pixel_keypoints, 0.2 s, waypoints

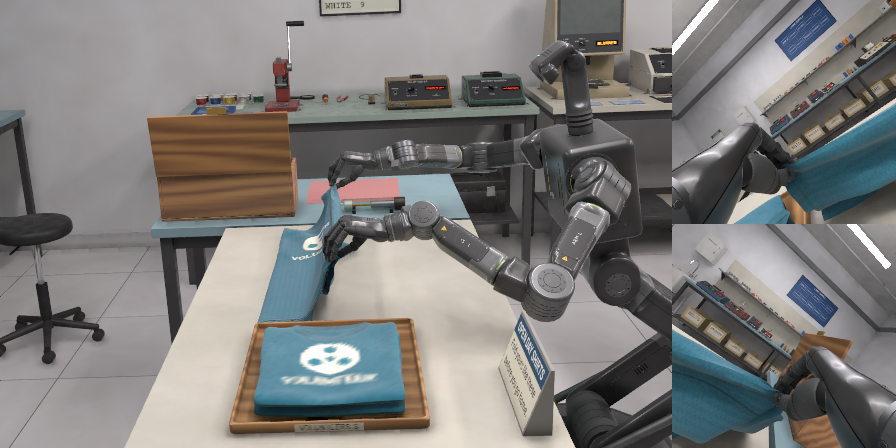R -4 -120 2471, -64 73 24, -77 -61 -18, 0, tips 16 37 125, 21 51 126, 5 53 126, -12 47 122, -27 49 109. L -11 68 1884, -64 74 23, 77 61 18, 0, tips 15 -38 125, 22 -52 126, 5 -50 126, -13 -47 122, -28 -49 109. Base. Camera 783, -4 -95 -30

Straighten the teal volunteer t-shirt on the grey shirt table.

R526397501500445501498442501t504536482i497479490m500488494r500500500l500500500 L531492502501556502492545501t505463481i496523490m500510494r500500500l500500500 B500500500
